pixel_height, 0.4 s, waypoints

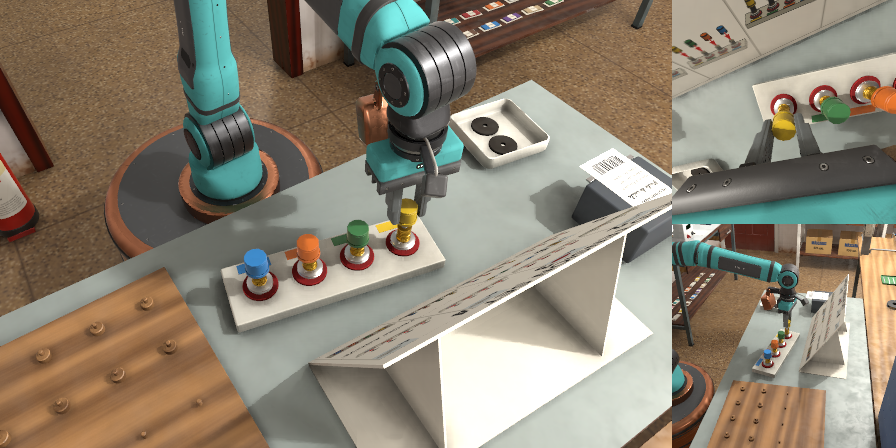R 92 567 505, 0 100 0, -93 0 -36, 29. Camera 664, -1 76 65, 100 1 0

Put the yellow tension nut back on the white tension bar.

R406212091500501500490
